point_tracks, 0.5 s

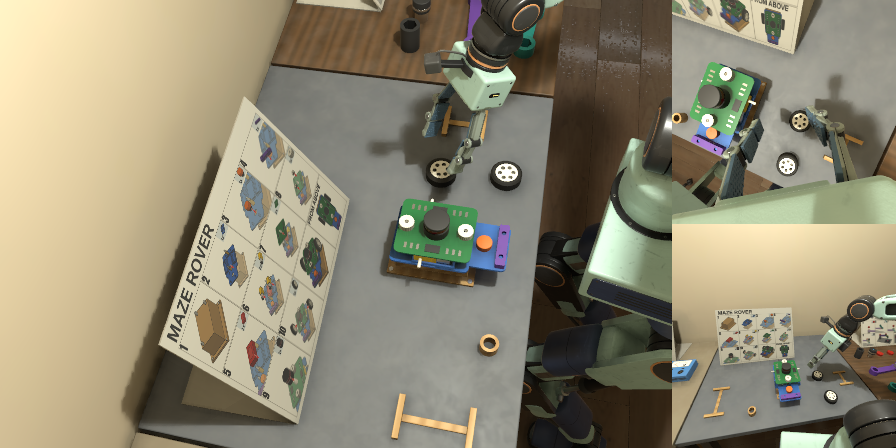R 182 -132 1248, -23 63 74, -40 -76 52, 76. Base. Camera 1140, -8 -52 -85
0: (469.8, 89.6, 1.159)
1: (457.8, 164.8, 1.223)
2: (430.4, 124.4, 1.273)
base: (0.000, 0.000, 0.000)

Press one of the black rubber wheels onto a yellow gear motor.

0: (474.0, 93.3, 1.233)
1: (460.9, 166.6, 1.286)
2: (426.5, 131.7, 1.331)
